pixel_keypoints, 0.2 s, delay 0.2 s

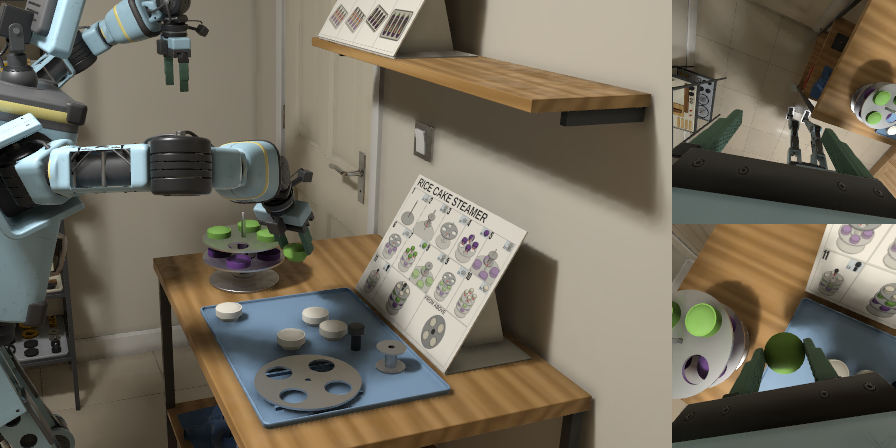R -85 45 1698, 23 69 69, 87 17 -46, 53. L -417 -367 2079, -2 95 32, 48 29 -83, 110. Base. Camera 725, 2 -95 -32

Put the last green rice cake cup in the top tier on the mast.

R407444522407499519434506526 L339220500 B500500500
